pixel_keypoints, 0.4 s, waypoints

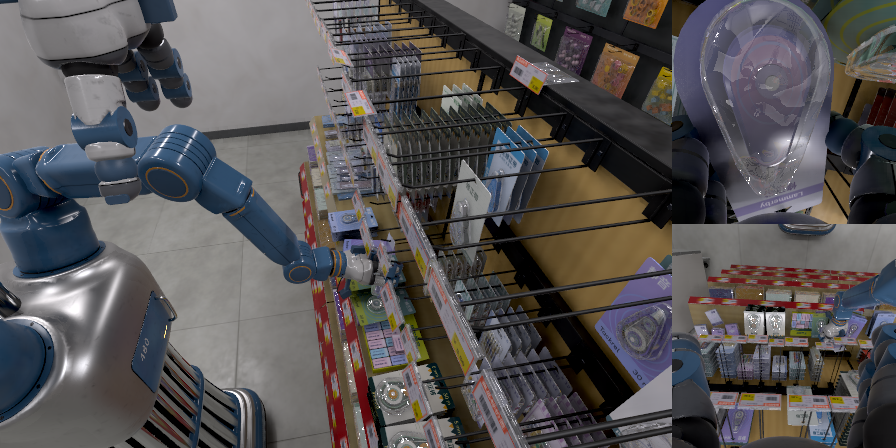R -154 -80 280, 3 73 68, -15 -67 73, 115, tips 0 -72 116, 15 70 117, -15 70 117. L 122 100 832, 94 9 34, -29 -36 89, 39, tips 0 32 114, 15 -30 115, -16 -29 115. Camera 783, -3 -73 -68

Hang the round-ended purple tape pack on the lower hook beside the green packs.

R220099499 L515568520561556489568567501t500485493i500507499m501505499
